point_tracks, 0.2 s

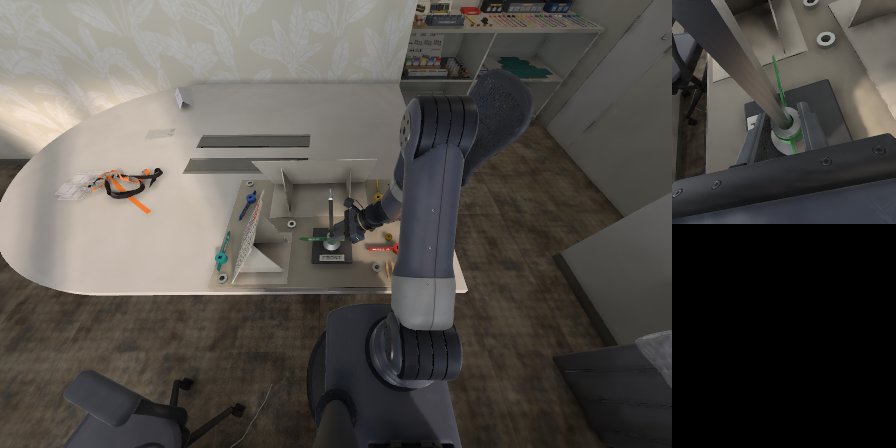R -13 37 793, -76 36 54, 1 -83 56, 32. Base. Head 0 56. Camera 778, 0 -56 -83
0: (359.0, 221.3, 0.729)
1: (331.1, 240.0, 0.779)
2: (331.3, 227.3, 0.808)
base: (0.000, 0.000, 0.000)
head: (-0.002, 0.979)

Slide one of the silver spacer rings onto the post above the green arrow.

0: (358.8, 222.1, 0.732)
1: (331.1, 236.7, 0.791)
2: (331.2, 231.9, 0.802)
